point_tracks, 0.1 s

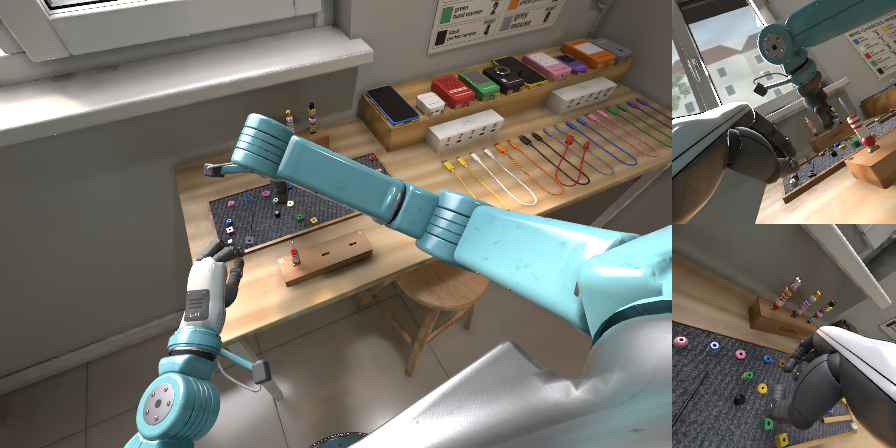R -92 -66 637, 0 60 80, 15 -79 59, 11, tips 18 29 107, 18 65 107, 6 43 75. L -164 59 535, 11 -29 95, 17 95 27, 2, tips 15 -38 124, 21 -55 125, 4 -56 125. Base. Camera 523, 0 -60 -80
0: (279.9, 141.0, 0.541)
1: (286.4, 195.6, 0.628)
2: (290.0, 184.3, 0.646)
3: (0.018, 0.029, 0.107)
4: (0.018, 0.065, 0.107)
5: (0.006, 0.043, 0.075)
10: (199.0, 295.0, 0.421)
11: (237.8, 264.8, 0.538)
12: (234.5, 252.4, 0.532)
13: (0.015, -0.038, 0.124)
14: (0.021, -0.055, 0.125)
15: (0.004, -0.056, 0.125)
base: (0.000, 0.000, 0.000)

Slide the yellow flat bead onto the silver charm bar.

0: (281.1, 144.5, 0.547)
1: (287.4, 198.1, 0.634)
2: (290.9, 186.8, 0.652)
3: (0.018, 0.028, 0.106)
4: (0.018, 0.064, 0.107)
5: (0.006, 0.043, 0.074)
10: (199.0, 295.0, 0.421)
11: (237.8, 264.8, 0.538)
12: (234.4, 252.4, 0.532)
14: (0.021, -0.056, 0.125)
